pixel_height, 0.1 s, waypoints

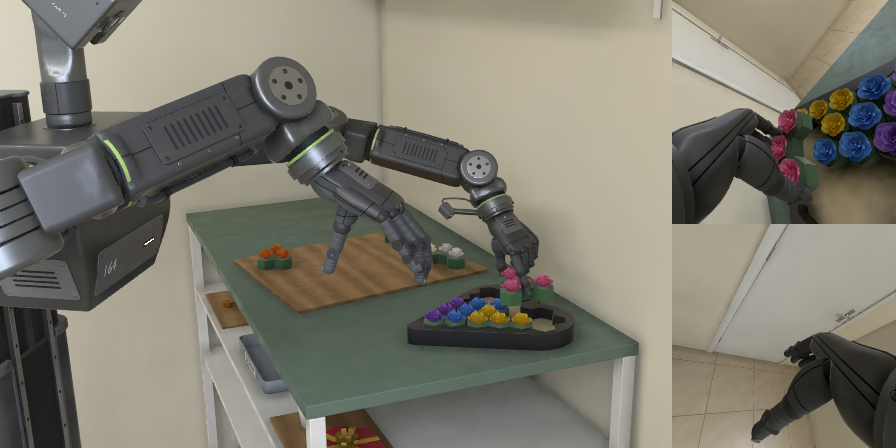R 30 295 838, 0 100 0, 97 0 -24, 81, tips 13 -10 103, 18 89 104, 3 89 105, -11 90 102, -24 88 86. L 291 523 1389, 17 98 6, -35 0 94, 46, tips 13 1 105, 13 -78 107, 5 -38 53, -8 -34 48, -18 -34 43. Base. Camera 603, -1 28 96, 100 4 0

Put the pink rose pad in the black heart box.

R374266308500500500500 L514284074502501498485t501483501i501513502m500500500r500500501l500500500 B500500500
